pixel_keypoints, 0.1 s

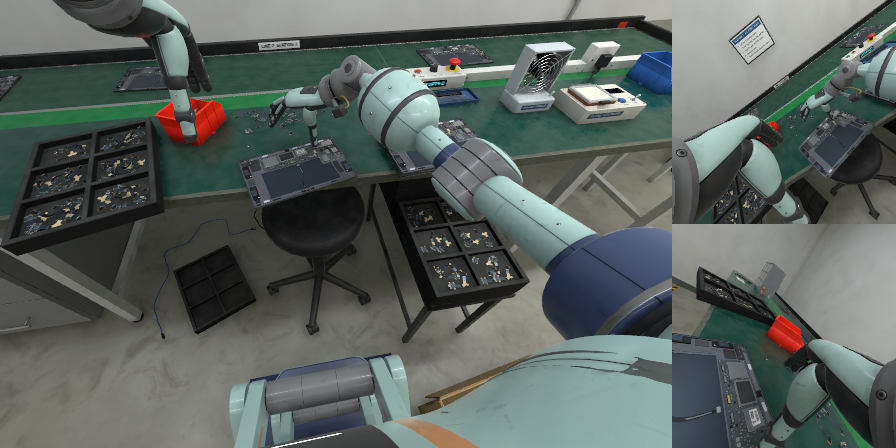R -106 -231 698, -28 50 82, -90 -43 -4, 96, tips 15 -12 123, 21 106 124, 4 106 125, -13 107 122. L -182 -154 360, 0 61 80, 17 78 -60, 96, tips 15 12 123, 21 -106 124, 4 -106 125, -13 -107 122. Camera 467, 0 -60 -80

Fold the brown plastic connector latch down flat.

R466303509t500500500i500500500m500500500r500500500 L310147500
